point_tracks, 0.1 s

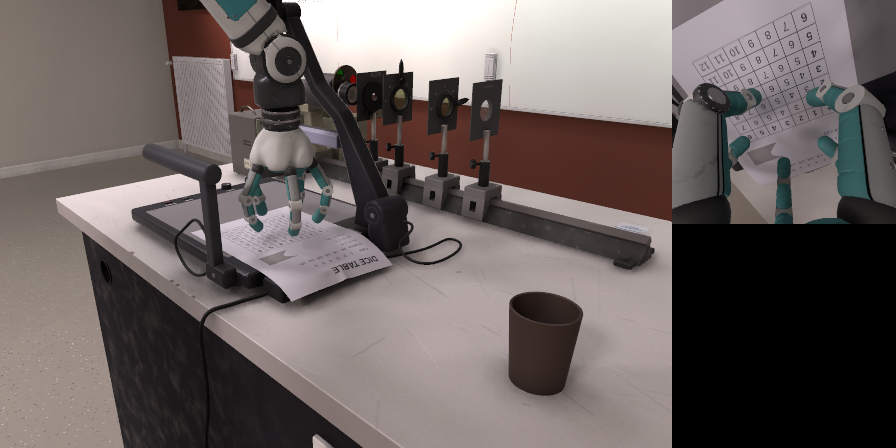R -83 -15 899, 0 91 42, 82 24 -53, 86, tips 0 -52 147, 49 -16 147, 30 41 147, -30 41 146, -49 -16 147. Camera 379, -2 -94 -35
0: (281.5, 143.9, 0.849)
1: (260.8, 206.9, 0.927)
2: (310.2, 221.6, 0.871)
3: (0.000, -0.052, 0.147)
4: (0.049, -0.016, 0.147)
5: (0.030, 0.041, 0.147)
6: (-0.030, 0.041, 0.146)
7: (-0.049, -0.016, 0.147)

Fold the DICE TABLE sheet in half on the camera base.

0: (289.9, 146.0, 0.832)
1: (263.3, 209.3, 0.908)
2: (320.9, 223.7, 0.864)
3: (0.000, -0.053, 0.147)
4: (0.050, -0.016, 0.147)
5: (0.031, 0.043, 0.147)
6: (-0.031, 0.042, 0.146)
7: (-0.051, -0.016, 0.147)
